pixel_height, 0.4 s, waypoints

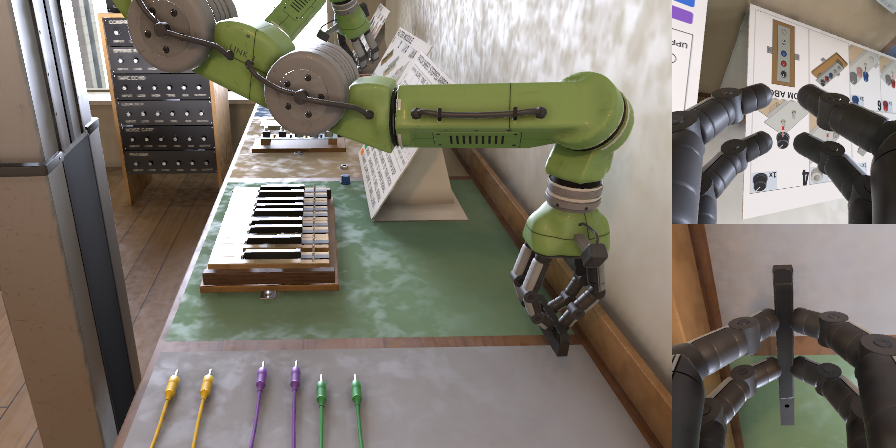R 271 414 631, 0 100 0, -100 0 -4, 4, tips 19 -9 146, 18 11 146, -18 11 146, -18 -9 145. L 66 247 1518, 28 85 45, -51 -26 82, 15, tips 19 16 146, 18 -16 146, -18 -16 146, -18 15 146. Base. Camera 486, 0 42 91, 100 0 0

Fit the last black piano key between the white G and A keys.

R540282106500508500496t500530482i500458470m500460472r500539472 L362059239500500500501t500499500i500501500m500501500r500500500 B500500500
